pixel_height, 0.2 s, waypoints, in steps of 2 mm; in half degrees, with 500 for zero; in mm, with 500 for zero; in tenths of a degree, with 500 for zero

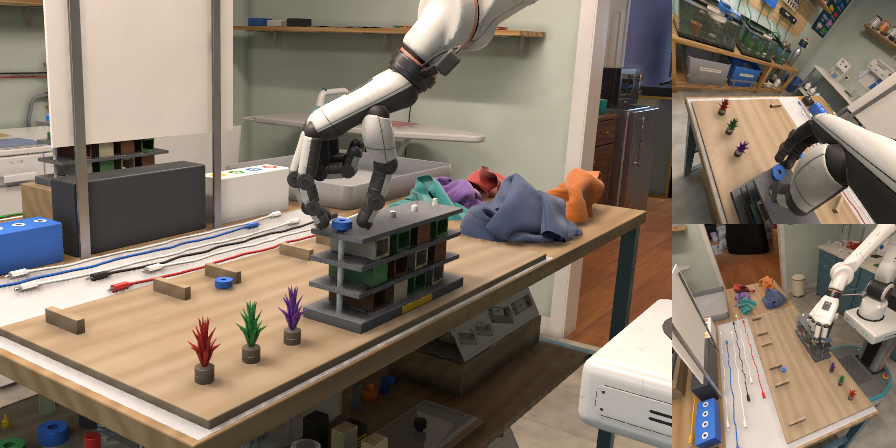R 16 219 998, 0 100 1, -100 0 8, 34, tips 21 39 176, 34 94 178, 9 94 177, -14 57 94, -30 56 85. Base. Camera 1233, 1 23 97, 100 -3 0

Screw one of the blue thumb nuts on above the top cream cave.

R342213507499479500501t500500500i500500500m500500500r500500500l499500499 B500500500
